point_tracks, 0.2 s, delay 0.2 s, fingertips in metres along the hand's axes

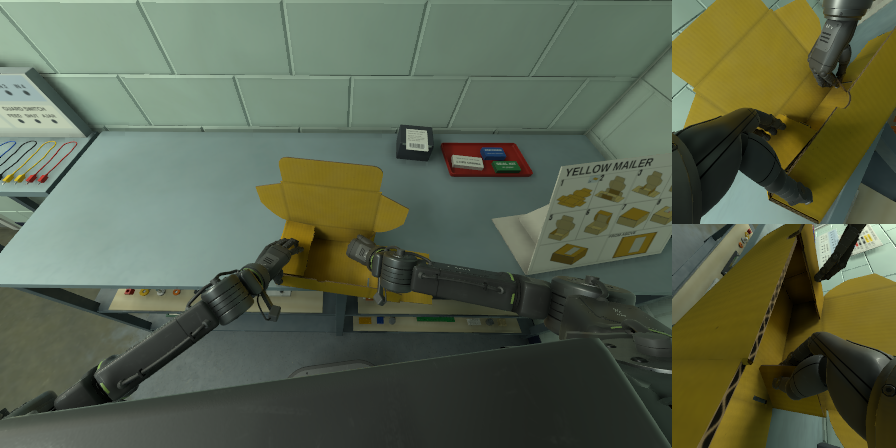R 71 82 699, 21 8 97, -89 -40 23, 0, tips 13 33 104, 18 43 106, 5 42 103, -10 40 101, -23 40 92. L -118 102 637, 11 27 96, -45 87 -19, 81, tips 13 7 103, 22 -87 105, 3 -92 105, -11 -90 102, -24 -88 86. Base. Head -7 56. Camera 1459, 0 -55 -83
0: (354.8, 254.1, 0.583)
1: (363.9, 254.0, 0.697)
2: (357.3, 250.9, 0.702)
3 thumb: (0.013, 0.033, 0.104)
4 index: (0.018, 0.043, 0.106)
5 middle: (0.005, 0.042, 0.103)
6 ring: (-0.010, 0.040, 0.101)
7 little: (-0.023, 0.040, 0.092)
10: (271.1, 256.8, 0.522)
11: (278.3, 281.6, 0.627)
12: (297.6, 245.6, 0.646)
13 thumb: (0.013, 0.007, 0.103)
14 index: (0.022, -0.087, 0.105)
15 middle: (0.003, -0.092, 0.105)
16 ring: (-0.011, -0.090, 0.102)
17 little: (-0.024, -0.088, 0.086)
base: (0.000, 0.000, 0.000)
head: (-0.120, 0.984)

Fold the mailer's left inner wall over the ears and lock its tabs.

0: (354.8, 255.9, 0.592)
1: (363.9, 256.0, 0.706)
2: (357.4, 252.9, 0.711)
3 thumb: (0.018, 0.068, 0.082)
4 index: (0.015, 0.021, 0.094)
5 middle: (0.004, 0.034, 0.099)
6 ring: (-0.009, 0.037, 0.100)
10: (270.0, 250.7, 0.521)
11: (270.5, 283.5, 0.613)
12: (298.5, 252.6, 0.643)
13 thumb: (0.013, 0.010, 0.103)
14 index: (0.023, -0.085, 0.106)
15 middle: (0.004, -0.087, 0.107)
17 little: (-0.023, -0.088, 0.086)
